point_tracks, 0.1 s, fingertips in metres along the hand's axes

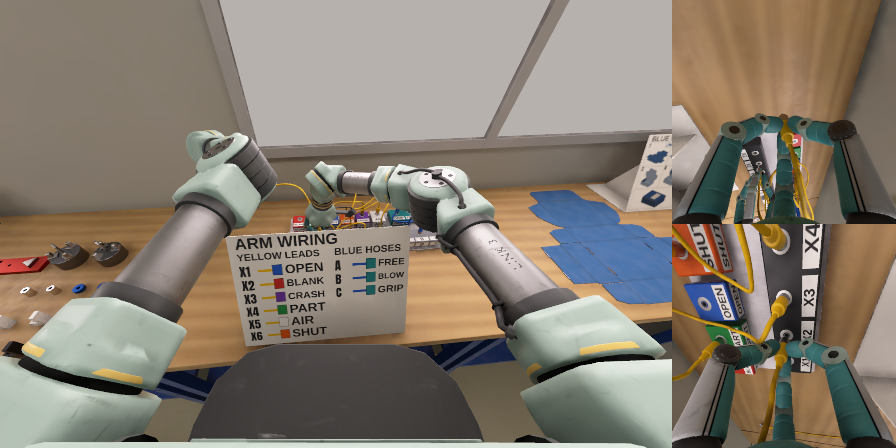R -55 29 755, -10 58 81, -48 68 -55, 7, tips 0 -13 144, 8 6 143, -9 5 143. L -286 -55 745, 11 56 82, -52 -67 52, 7, tips 0 13 143, 9 -5 143, -10 -5 143. Base. Head 0 46. Camera 643, 0 -69 -72
0: (320.5, 209.0, 0.658)
1: (320.7, 228.8, 0.762)
2: (316.6, 234.3, 0.747)
3 thumb: (0.000, -0.013, 0.144)
4 index: (0.008, 0.006, 0.143)
5 middle: (-0.009, 0.005, 0.143)
10: (231.2, 180.9, 0.646)
11: (247.8, 204.0, 0.752)
12: (250.4, 209.1, 0.738)
13 thumb: (0.000, 0.013, 0.143)
14 index: (0.009, -0.005, 0.143)
15 middle: (-0.010, -0.005, 0.143)
base: (0.000, 0.000, 0.000)
head: (0.001, 0.800)

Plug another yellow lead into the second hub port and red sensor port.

0: (320.5, 211.9, 0.666)
1: (322.1, 229.4, 0.775)
2: (315.5, 238.4, 0.751)
3 thumb: (0.000, 0.012, 0.127)
4 index: (-0.021, -0.012, 0.117)
5 middle: (0.020, -0.012, 0.117)
10: (231.2, 180.9, 0.646)
11: (247.3, 203.0, 0.755)
12: (250.9, 210.1, 0.735)
13 thumb: (-0.002, -0.013, 0.125)
14 index: (-0.011, 0.010, 0.127)
15 middle: (0.017, 0.017, 0.116)
